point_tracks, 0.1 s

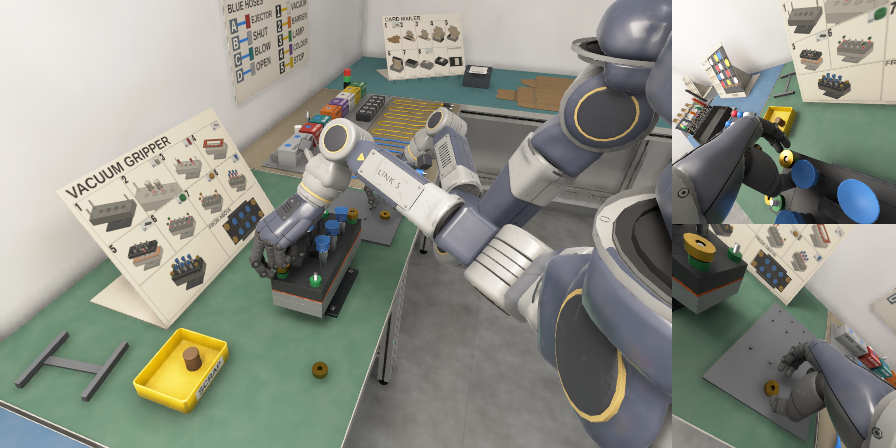R 123 -51 1045, -1 82 58, -95 -18 24, 37, tips 15 21 124, 24 73 125, 6 72 125, -10 41 66, -21 39 59. L -93 69 731, -1 82 57, 89 -25 37, 36, tips 15 -22 124, 24 -72 125, 6 -72 125, -10 -40 66, -21 -39 60. Base. Camera 1411, 0 -82 -57
0: (388.6, 158.6, 0.976)
1: (396.0, 204.3, 1.038)
2: (373.6, 200.6, 1.051)
3: (0.015, 0.021, 0.124)
4: (0.024, 0.073, 0.125)
5: (0.006, 0.072, 0.125)
6: (-0.010, 0.041, 0.066)
7: (-0.021, 0.039, 0.059)
10: (276.8, 204.6, 0.662)
11: (296.6, 258.4, 0.741)
12: (266.4, 267.7, 0.720)
13: (0.015, -0.022, 0.124)
14: (0.024, -0.072, 0.125)
15: (0.006, -0.072, 0.125)
16: (-0.010, -0.040, 0.066)
17: (-0.021, -0.039, 0.060)
base: (0.000, 0.000, 0.000)

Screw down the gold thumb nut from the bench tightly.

0: (388.5, 158.6, 0.976)
1: (395.9, 204.3, 1.038)
2: (373.6, 200.5, 1.052)
3: (0.015, 0.021, 0.125)
5: (0.006, 0.073, 0.125)
10: (276.7, 204.6, 0.662)
11: (294.2, 259.1, 0.740)
12: (268.7, 266.9, 0.722)
13: (0.015, -0.027, 0.124)
14: (0.024, -0.068, 0.125)
15: (0.006, -0.067, 0.125)
